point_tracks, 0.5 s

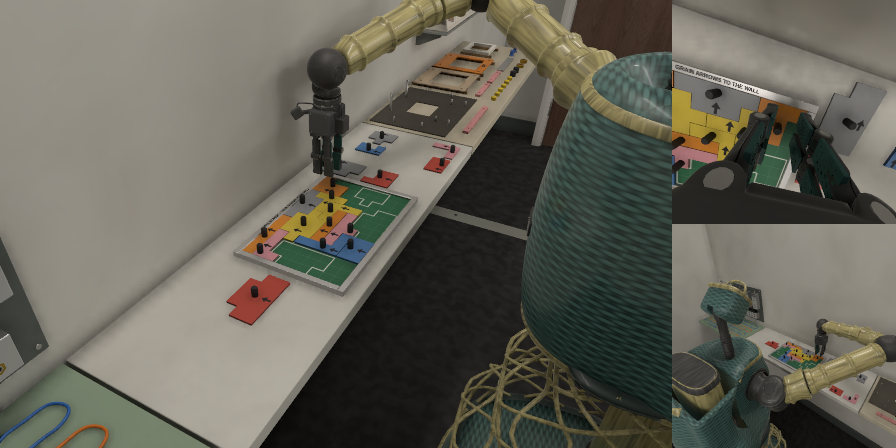R -21 -143 1249, -1 83 56, 47 -49 73, 28. Camera 657, 1 -82 -57
0: (326.2, 116.4, 1.182)
1: (321.5, 167.7, 1.232)
2: (331.1, 159.5, 1.267)

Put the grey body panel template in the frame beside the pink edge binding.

0: (332.1, 98.8, 1.247)
1: (327.2, 148.0, 1.298)
2: (336.4, 140.7, 1.333)
